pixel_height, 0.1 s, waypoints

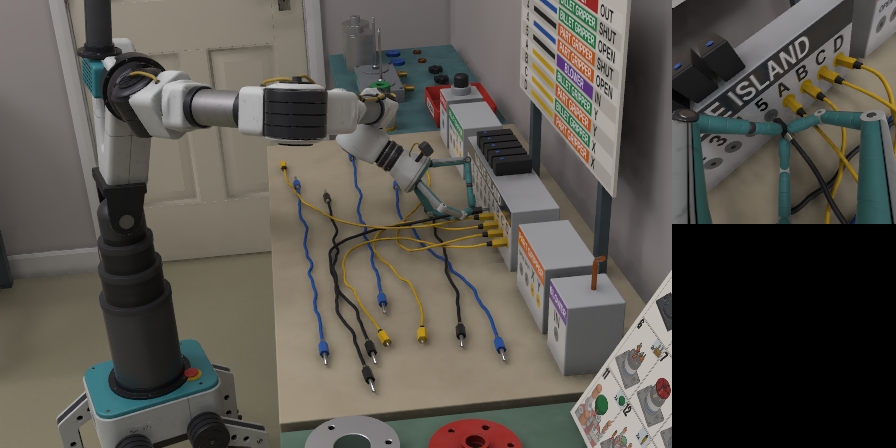R 236 839 1674, 80 55 -23, -60 68 -42, 11, tips 0 -9 166, 11 5 166, -12 8 167. Base. Camera 877, -3 45 89, 100 6 0

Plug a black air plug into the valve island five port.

R487215037500501501489t500505497i493497496m509494495 B500500500
